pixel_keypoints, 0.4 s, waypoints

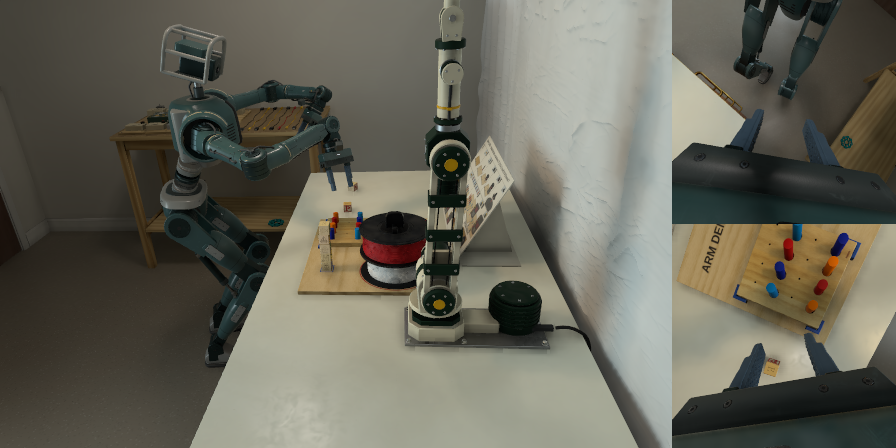R 21 -133 1778, 22 97 12, -87 25 -42, 56. L -153 -386 2274, -47 87 17, -40 -38 83, 56. Base. Camera 786, -6 -90 -44

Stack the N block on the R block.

R501384580517426586504434579 L477332500 B500500500
